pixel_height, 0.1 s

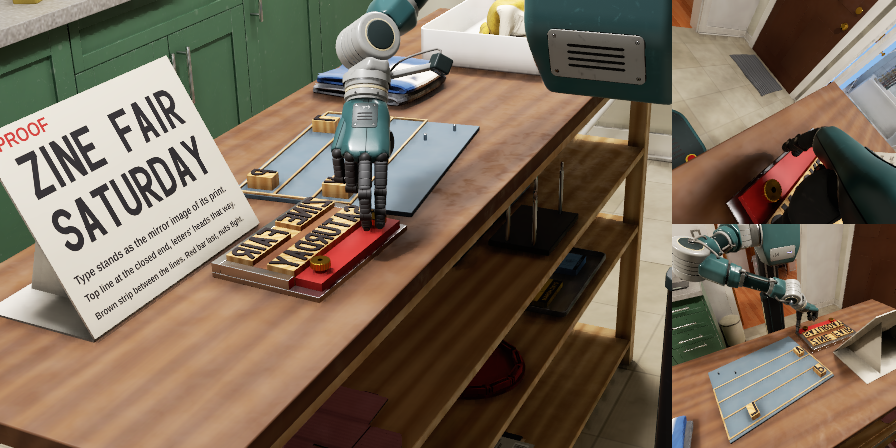R 28 609 1401, 0 100 -1, -12 -1 -99, 96, tips 15 -11 123, 23 103 125, 6 105 125, -10 40 66, -21 39 59. Base. Camera 664, -2 41 91, 100 5 0

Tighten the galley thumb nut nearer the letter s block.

R376202054500500500481t500513501i500489500m500488500r500500500l500500500 B500500500
